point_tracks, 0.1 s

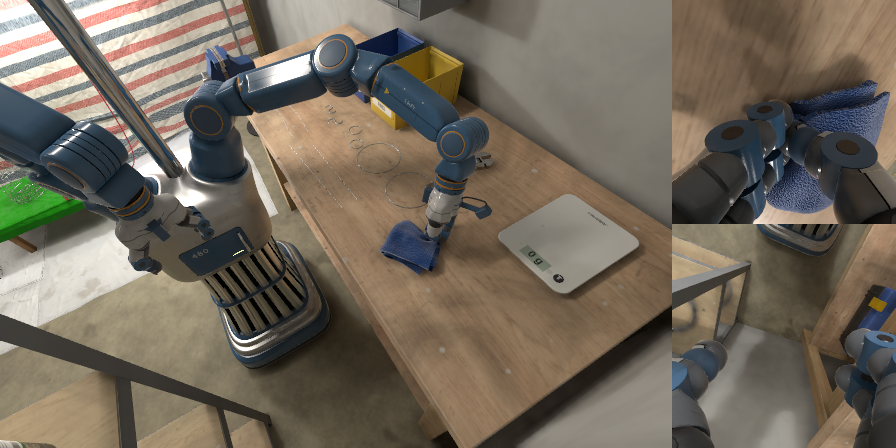R -295 41 596, 15 59 80, 69 -63 34, 79, tips 0 -51 116, 15 51 117, -15 50 118. L 222 20 716, -3 80 60, -53 50 -69, 0, tips 0 7 113, 16 -4 117, -15 -6 118. Camera 642, -14 -59 -80
0: (134.1, 203.8, 0.501)
1: (152.0, 263.1, 0.579)
2: (198.3, 227.8, 0.613)
3: (0.000, -0.051, 0.116)
4: (0.015, 0.051, 0.117)
5: (-0.015, 0.050, 0.118)
10: (448.4, 185.1, 0.643)
11: (433.7, 234.3, 0.709)
12: (436.5, 229.6, 0.722)
13: (0.000, 0.007, 0.113)
14: (0.016, -0.004, 0.117)
15: (-0.015, -0.006, 0.118)

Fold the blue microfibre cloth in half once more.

0: (134.2, 203.8, 0.501)
1: (152.0, 263.2, 0.579)
2: (198.5, 227.7, 0.613)
4: (0.015, 0.051, 0.118)
5: (-0.015, 0.050, 0.117)
10: (448.3, 185.5, 0.644)
11: (433.1, 235.4, 0.707)
12: (437.0, 229.1, 0.725)
13: (0.000, 0.020, 0.115)
14: (0.015, -0.020, 0.118)
15: (-0.015, -0.019, 0.118)
